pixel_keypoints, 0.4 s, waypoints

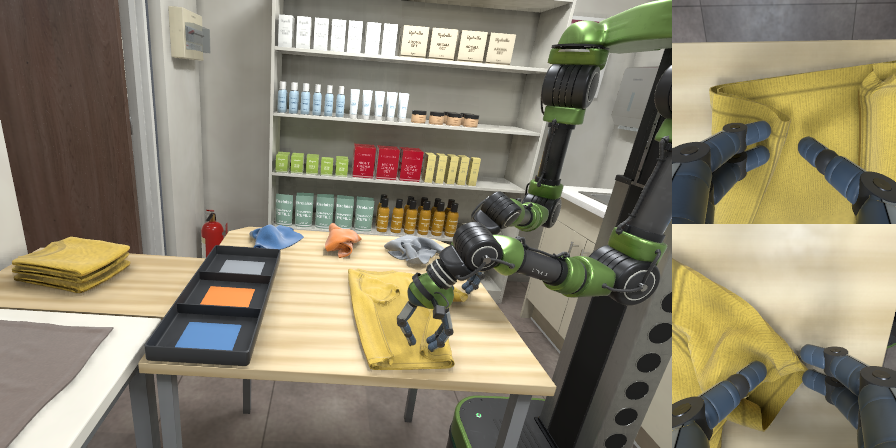R 339 171 1093, -7 94 34, 99 3 13, 28, tips 0 -23 145, 12 22 147, -12 22 146. L 182 245 841, -8 94 34, -99 -10 7, 22, tips 0 20 145, 12 -19 146, -12 -19 146. Base. Camera 534, 8 -94 -34

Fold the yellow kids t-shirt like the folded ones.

R628537504614596504627596503t500500500i500500500m500500500 L593601503575673503595677503t500500500i500500500m500500500 B500500500
